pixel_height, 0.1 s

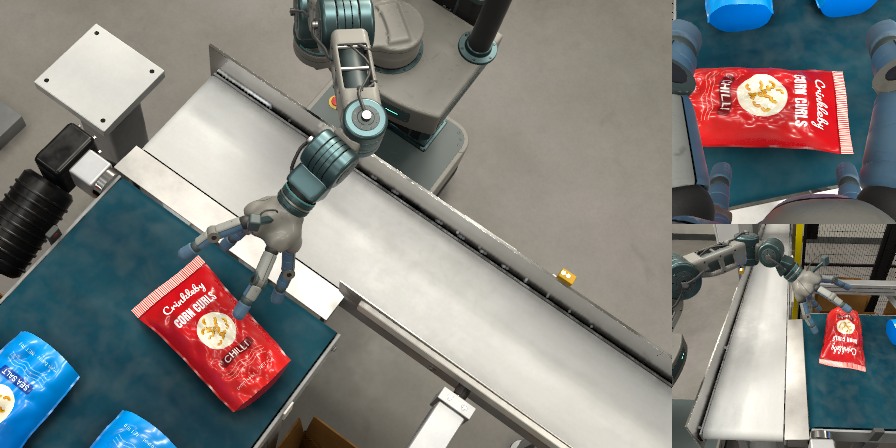R -40 1327 464, -55 64 -53, -17 54 83, 160, tips 0 -93 157, 93 0 158, 0 93 158, -93 0 158. Camera 1488, 9 92 39, 100 -10 0

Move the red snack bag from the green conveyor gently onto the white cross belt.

R235284134501500499491t500511500i489500500m500489500r511500500
